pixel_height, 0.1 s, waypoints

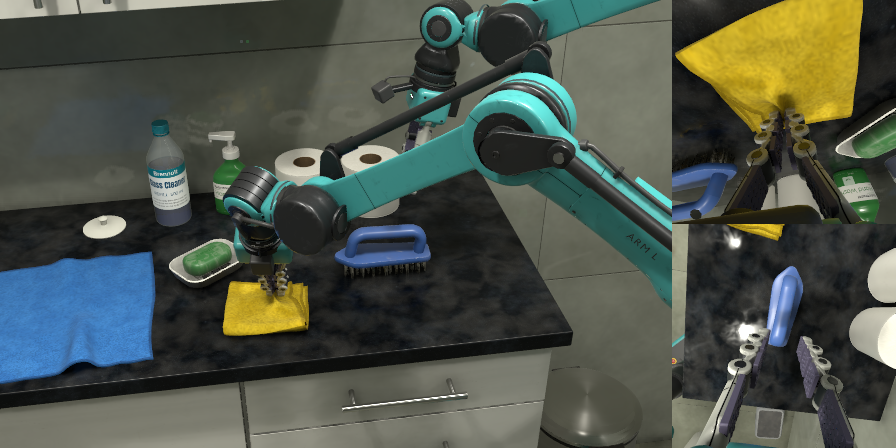R 100 666 1190, -21 98 -2, -9 0 100, 36. L -121 818 1103, 3 91 41, -100 0 7, 4. Camera 845, -1 54 84, 100 3 0

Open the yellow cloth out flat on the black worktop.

R407174179500500500500 L273284031499500501501
